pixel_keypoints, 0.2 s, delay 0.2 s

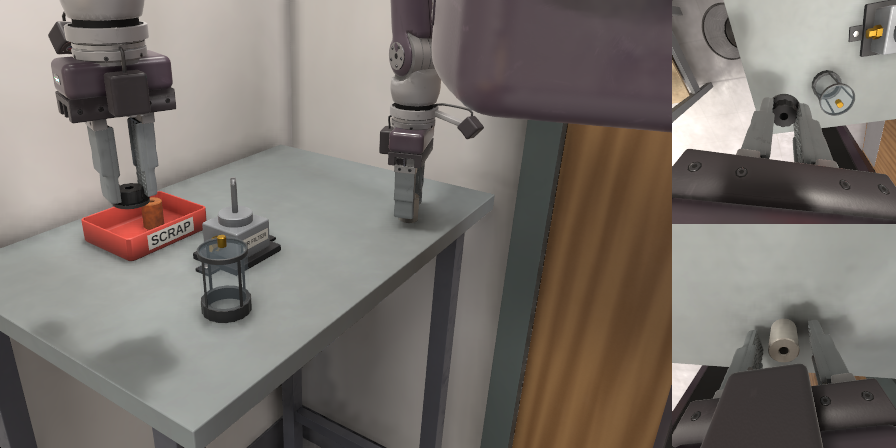R 112 -33 942, -1 91 41, 32 -39 87, 52. L -204 -39 601, -1 91 41, 81 -23 53, 25. Base. Camera 389, 1 -91 -42

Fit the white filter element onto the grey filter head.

R575354498568474512574460486 L276254499304437488284442510
